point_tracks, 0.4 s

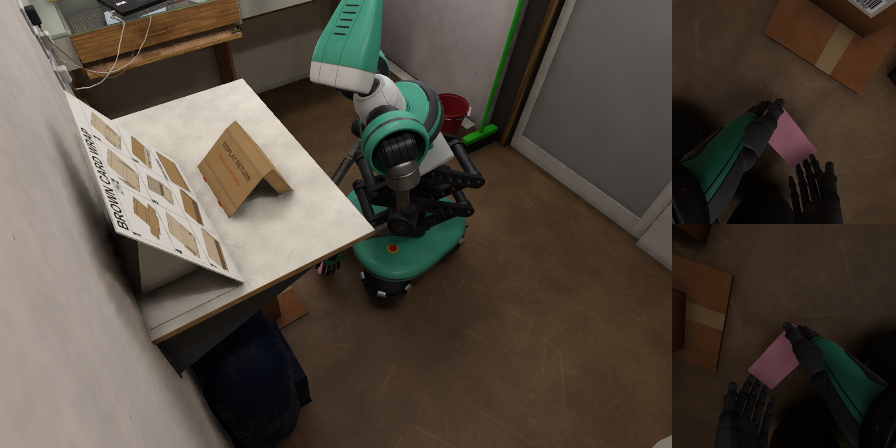R -52 97 1918, 14 98 -16, -21 19 96, 30, tips 56 104 74, 26 142 98, 4 155 100, -18 146 96, -40 123 85. L -54 116 1902, -23 -30 92, -2 -95 -32, 30, tips 55 -104 74, 27 -143 97, 5 -154 101, -18 -146 96, -40 -123 85. Base. Camera 1694, -1 -64 -77
0: (319.5, 218.4, 1.938)
1: (324.1, 244.1, 1.895)
2: (322.1, 245.7, 1.942)
3: (0.056, 0.104, 0.074)
4: (0.026, 0.142, 0.098)
5: (0.004, 0.155, 0.100)
6: (-0.018, 0.146, 0.096)
7: (-0.040, 0.123, 0.085)
10: (328.6, 260.1, 1.791)
11: (322.5, 244.3, 1.894)
12: (322.8, 254.9, 1.910)
13: (0.055, -0.104, 0.074)
14: (0.027, -0.143, 0.097)
15: (0.005, -0.154, 0.101)
16: (-0.018, -0.146, 0.096)
17: (-0.040, -0.123, 0.085)
base: (0.000, 0.000, 0.000)

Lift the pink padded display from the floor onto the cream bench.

0: (319.7, 218.4, 1.931)
1: (324.0, 244.2, 1.891)
2: (322.6, 245.6, 1.924)
4: (0.026, 0.143, 0.097)
5: (0.005, 0.145, 0.110)
6: (-0.018, 0.140, 0.103)
7: (-0.040, 0.123, 0.084)
10: (328.4, 258.4, 1.790)
11: (322.1, 242.2, 1.891)
12: (322.3, 252.3, 1.908)
13: (0.056, -0.103, 0.074)
14: (0.028, -0.144, 0.097)
15: (0.004, -0.149, 0.105)
16: (-0.017, -0.136, 0.106)
base: (0.000, 0.000, -0.001)
